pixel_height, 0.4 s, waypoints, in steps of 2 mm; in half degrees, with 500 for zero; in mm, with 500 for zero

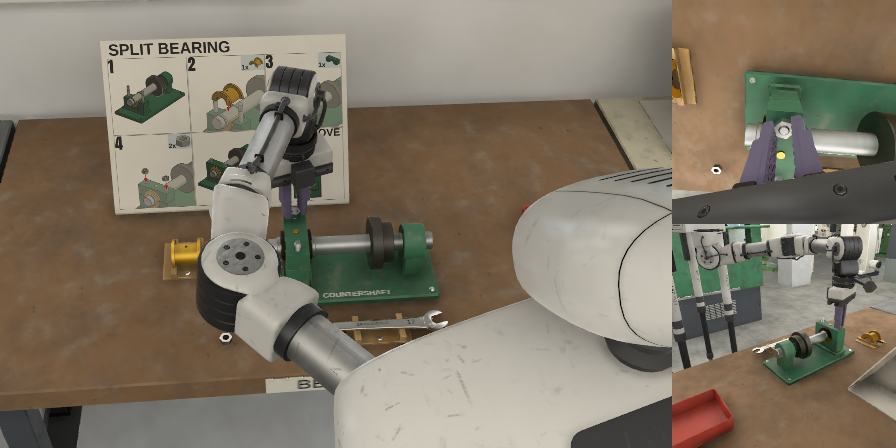R -40 907 1007, 0 100 0, 91 0 41, 16. Camera 1908, 2 68 73, 100 -3 0

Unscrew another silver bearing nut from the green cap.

R293207501500396500484
